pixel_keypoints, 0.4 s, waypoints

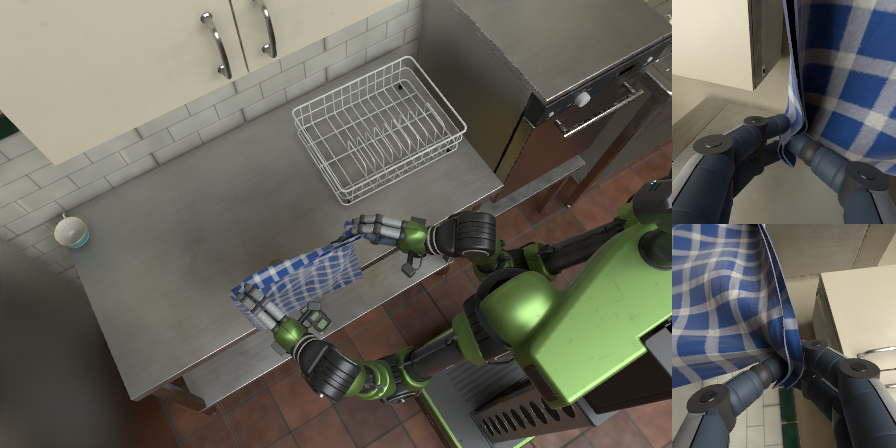R 46 8 1121, -98 -19 8, 1 -42 -91, 0, tips 0 -4 145, 12 7 147, -12 3 147. L -175 140 1083, -74 -67 7, -11 22 97, 0, tips 0 9 145, 12 -4 147, -12 -4 146. Camera 2360, -3 -41 -91

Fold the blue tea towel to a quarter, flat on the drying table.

R578550553524537565524531567t500522488i500482491m500483491 L461679549418626559418623561t500478488i500518491m500516492
